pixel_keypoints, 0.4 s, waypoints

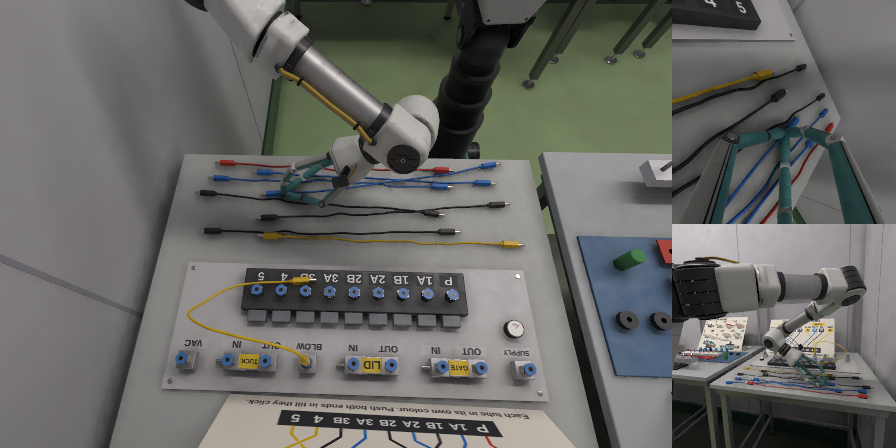R -97 -67 744, -75 31 58, -36 -93 3, 1, tips 0 -5 200, 5 4 200, -6 6 201. Base. Camera 654, -1 -43 -90

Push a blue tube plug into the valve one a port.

R495417504454459504450441504t500514495i483490493m516488493 B500500500
